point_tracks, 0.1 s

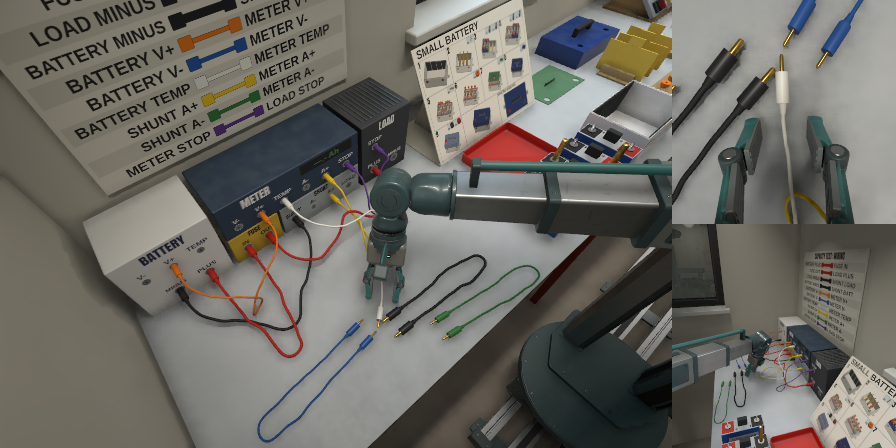R 96 141 743, -1 86 51, -98 -11 17, 42. Base. Camera 700, -6 -60 -80
0: (386.2, 242.7, 0.682)
1: (396.7, 293.3, 0.738)
2: (366.7, 289.1, 0.748)
base: (0.000, 0.000, 0.000)

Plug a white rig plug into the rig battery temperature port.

0: (385.9, 247.5, 0.675)
1: (396.5, 298.3, 0.730)
2: (366.2, 293.9, 0.741)
